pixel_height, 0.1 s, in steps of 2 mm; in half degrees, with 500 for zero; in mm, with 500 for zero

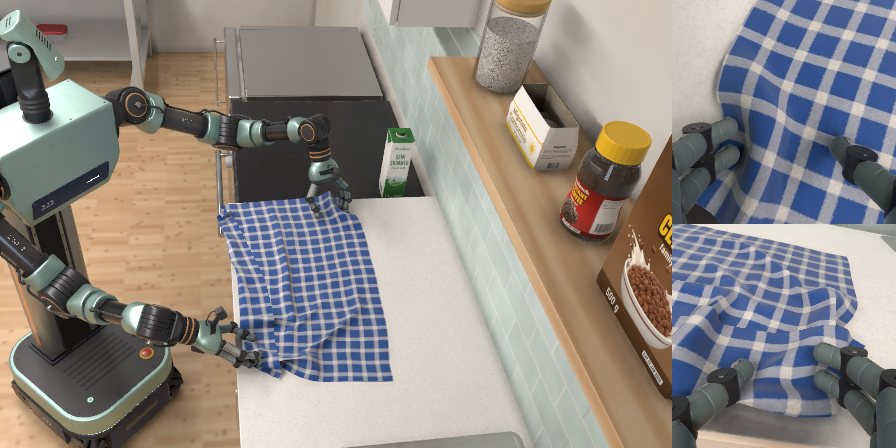R -81 1264 925, 86 49 15, 27 -18 -95, 45, tips 0 -32 146, 12 30 146, -12 30 147. L 97 1263 1419, 26 89 -38, -85 2 -53, 69, tips 0 44 145, 12 -43 147, -12 -42 146. Camera 2194, 6 68 73, 100 -9 0

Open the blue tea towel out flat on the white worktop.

R252346464500500500501t500499500i500500500m500499500 L330208464501500498497t500498500i500502500m500505500
